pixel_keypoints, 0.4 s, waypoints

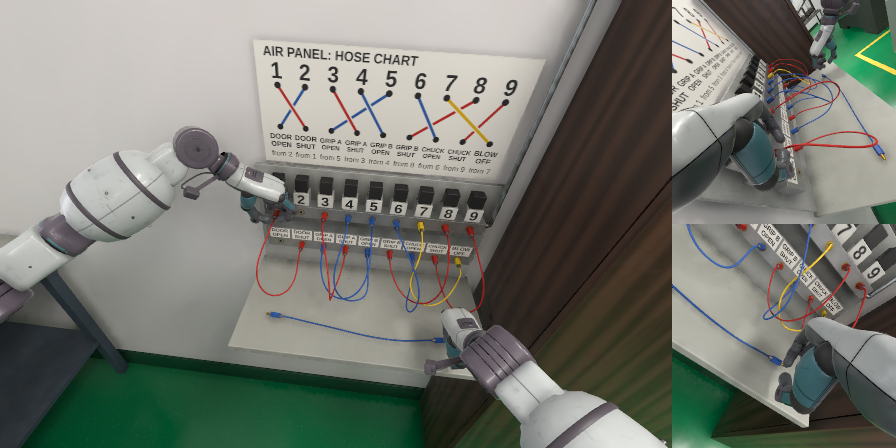R 269 292 723, 13 71 69, 8 -70 71, 3, tips 24 42 133, 27 75 136, 8 54 93. L -155 -8 784, 8 65 76, -100 8 4, 5, tips 25 -40 134, 26 -76 136, 9 -54 82. Base. Camera 708, 4 -78 -63

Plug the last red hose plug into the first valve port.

R620647500614693497612674503t500500500i500500500m500500500 L426442501435494500442493500t499498500i500502500m500500510 B500500500
